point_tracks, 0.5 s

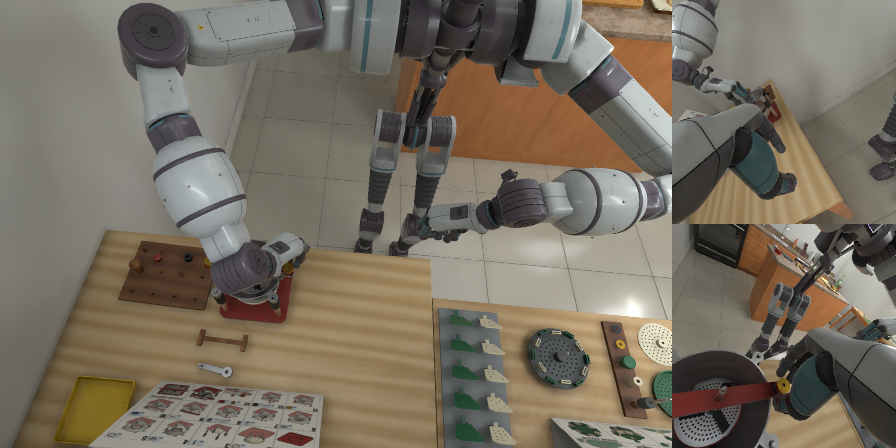R -124 109 996, -1 50 86, 65 -66 39, 28, tips 21 33 153, 34 82 155, 9 82 154. L 256 31 1015, -5 47 88, 99 12 -1, 23, tips 21 -28 153, 22 -88 154, 9 -54 93. Base. Camera 1113, 3 -50 -87
0: (280.1, 244.3, 0.892)
1: (278.8, 273.0, 0.987)
2: (292.1, 259.6, 1.005)
3: (0.021, 0.033, 0.153)
4: (0.034, 0.082, 0.155)
5: (0.009, 0.082, 0.154)
10: (448.9, 211.9, 0.910)
11: (443.3, 236.3, 1.015)
12: (426.6, 234.2, 1.016)
13: (0.021, -0.028, 0.153)
14: (0.022, -0.088, 0.154)
15: (0.009, -0.054, 0.093)
base: (0.000, 0.000, 0.000)

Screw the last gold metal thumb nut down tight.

0: (281.8, 245.5, 0.893)
1: (288.9, 273.9, 0.988)
2: (283.5, 259.5, 1.007)
3: (0.021, 0.037, 0.153)
4: (0.034, 0.078, 0.155)
5: (0.009, 0.078, 0.154)
10: (449.2, 211.6, 0.910)
11: (443.5, 236.1, 1.015)
12: (426.7, 234.0, 1.015)
14: (0.022, -0.089, 0.154)
